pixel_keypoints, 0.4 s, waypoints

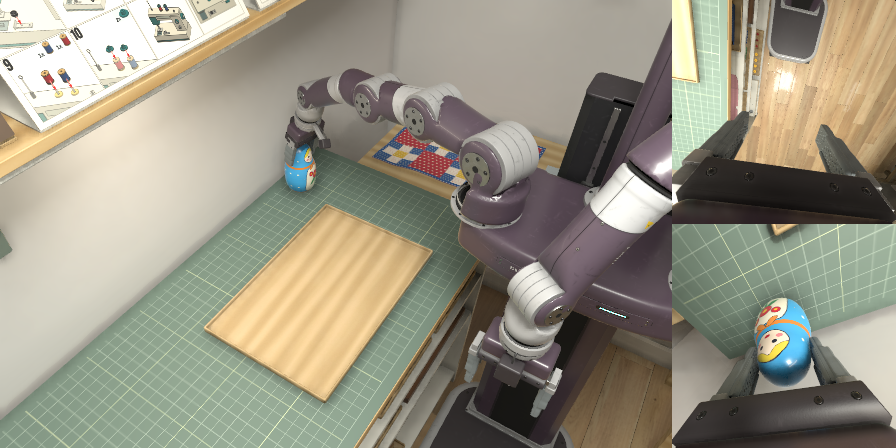R -100 -194 1580, -19 56 81, -71 49 -51, 69. L 254 247 857, 0 72 69, 84 38 -39, 94. Base. Camera 1071, 0 -72 -69

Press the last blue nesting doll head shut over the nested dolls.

R470348499474385497452403500 L684673500 B500500500
